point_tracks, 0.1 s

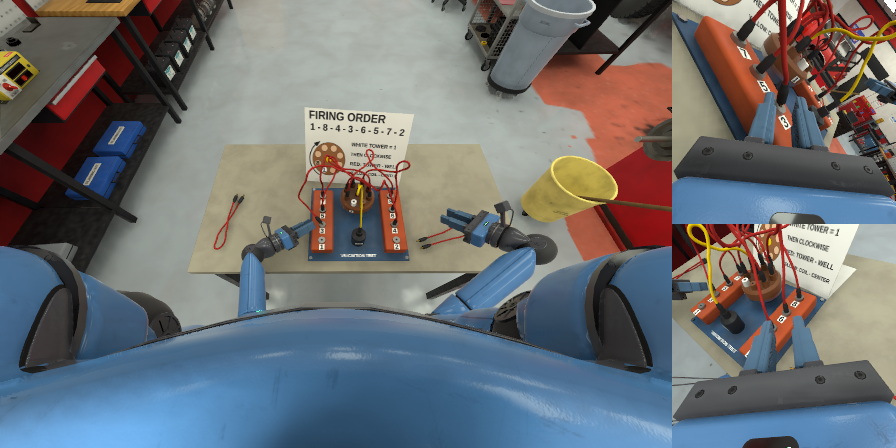R 349 -24 698, -61 -38 69, 73 -61 31, 23. L -99 3 839, 81 -46 36, 51 27 -82, 23. Base. Head 0 63. Camera 832, 0 -46 -89
0: (488.8, 231.0, 0.615)
1: (442.9, 219.6, 0.691)
2: (450.9, 211.3, 0.705)
10: (279.7, 239.2, 0.796)
11: (311.1, 225.3, 0.821)
12: (306.3, 222.2, 0.857)
base: (0.000, 0.000, 0.000)
head: (0.000, 1.099)

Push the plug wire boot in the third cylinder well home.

0: (488.8, 230.9, 0.615)
1: (442.9, 219.5, 0.692)
2: (450.9, 211.1, 0.705)
10: (284.1, 235.6, 0.801)
11: (315.1, 222.0, 0.827)
12: (310.2, 219.0, 0.862)
